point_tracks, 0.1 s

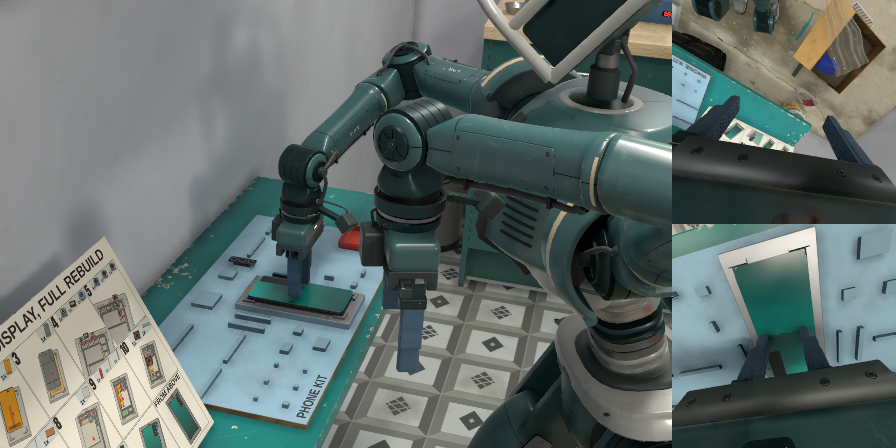R -61 97 1648, -4 90 43, -27 40 -87, 40. L 65 105 1016, -4 90 43, 7 43 -90, 110. Base. Camera 1625, 4 -90 -43
0: (300.0, 216.2, 1.596)
1: (303.5, 273.6, 1.674)
2: (292.5, 289.9, 1.622)
10: (407.1, 219.9, 0.965)
11: (407.4, 361.1, 0.958)
12: (390.9, 294.5, 1.075)
base: (0.000, 0.000, 0.000)

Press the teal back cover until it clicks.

0: (287.8, 202.8, 1.614)
1: (290.8, 261.4, 1.688)
2: (281.4, 274.6, 1.644)
10: (407.4, 219.5, 0.965)
11: (407.7, 360.7, 0.958)
12: (391.1, 294.1, 1.075)
